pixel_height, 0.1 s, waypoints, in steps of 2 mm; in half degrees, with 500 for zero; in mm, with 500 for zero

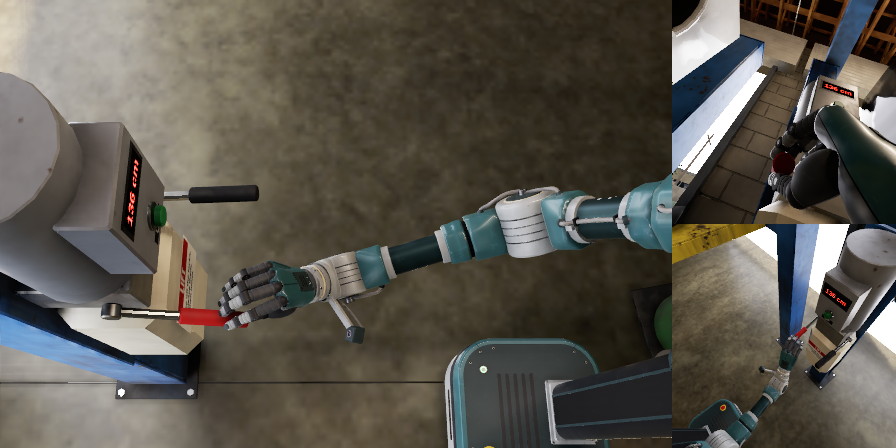R -150 957 175, -91 -4 -42, 4 -100 1, 16, tips 14 31 124, 24 59 125, 4 66 125, -12 55 121, -28 56 109. Camera 2050, 0 95 32, 100 0 0

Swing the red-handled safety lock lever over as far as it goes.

R229322539500499499486t512539480i496475488m501481494r500501500l500501500
